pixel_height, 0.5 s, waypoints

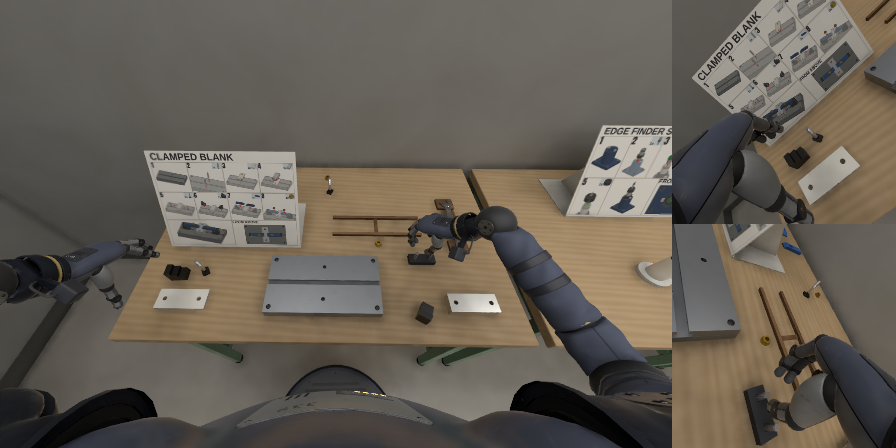R 244 594 361, 0 100 0, -70 0 71, 27, tips 15 25 125, 24 68 125, 6 68 126, -10 40 66, -21 39 59. L -434 490 220, 0 100 0, -16 0 -99, 96, tips 15 12 123, 21 -106 124, 4 -106 125, -13 -107 122, -28 -104 102. Base. Camera 683, 0 80 59, 100 0 0

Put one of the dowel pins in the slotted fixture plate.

R416254038500500500501t500500500i500500500m500500500r500500500l500500500 L135276193t500500500 B500500500
